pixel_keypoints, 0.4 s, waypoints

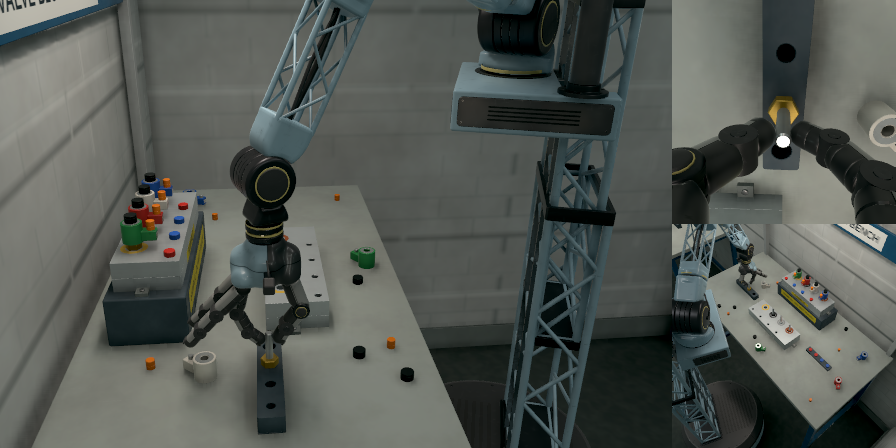R -114 183 1066, -1 92 39, -99 3 -10, 11, tips 0 -19 176, 30 125 157, 0 15 178, -30 124 158. Base. Camera 684, 1 -92 -39

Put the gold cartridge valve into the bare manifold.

R430555495438650495426651496t500511496i500493506m500480491r500494505 B500500500
